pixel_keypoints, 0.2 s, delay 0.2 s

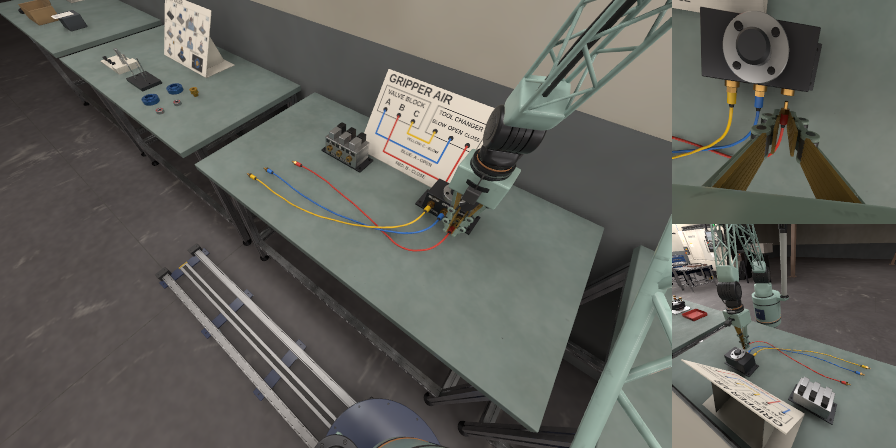R 353 8 810, 0 58 82, 77 52 -37, 14. Base. Camera 730, 0 -58 -82

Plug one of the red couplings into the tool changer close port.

R633460506614496503619502509
